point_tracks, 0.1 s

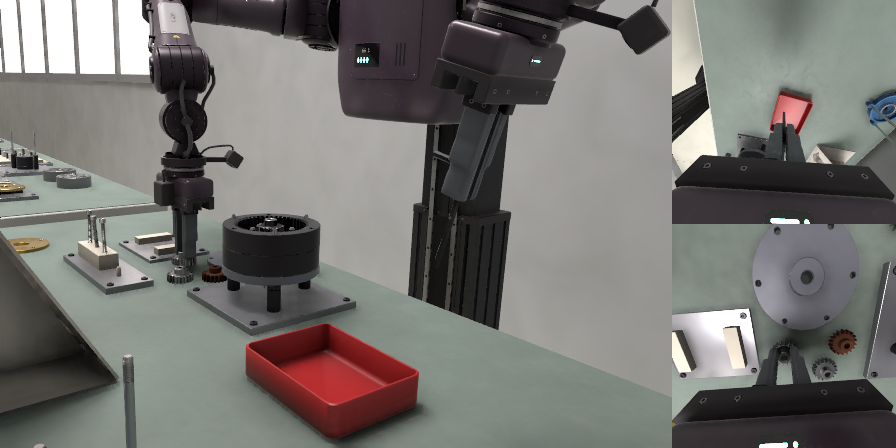R -246 40 971, -4 97 22, 65 19 -74, 17. L 104 -34 487, -23 90 38, -66 14 -74, 5. Base. Camera 293, 4 -97 -22
0: (183.0, 175.0, 0.945)
1: (179.3, 245.3, 0.985)
2: (189.8, 250.3, 0.958)
10: (511.7, 33.1, 0.442)
11: (453.8, 183.3, 0.478)
12: (468.8, 180.5, 0.496)
base: (0.000, 0.000, 0.000)

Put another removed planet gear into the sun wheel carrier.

0: (183.2, 163.1, 0.940)
1: (181.8, 235.2, 0.975)
2: (187.5, 237.8, 0.960)
10: (511.8, 32.8, 0.442)
11: (455.3, 182.7, 0.480)
12: (467.5, 180.4, 0.495)
